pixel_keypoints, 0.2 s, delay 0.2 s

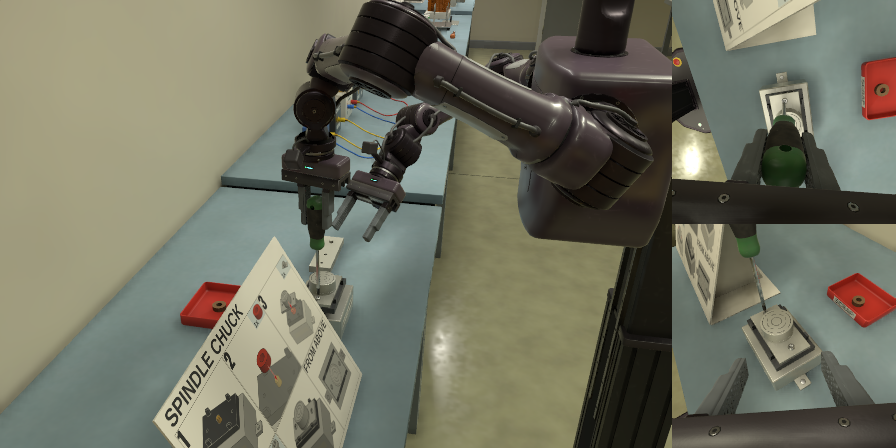R 34 10 1262, -51 82 -26, -77 -29 57, 70. L -35 -9 1105, 0 89 45, -89 -21 40, 31. Base. Camera 741, 0 -89 -45

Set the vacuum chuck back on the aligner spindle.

R544435500 L480397500476493487486490513 B500500500
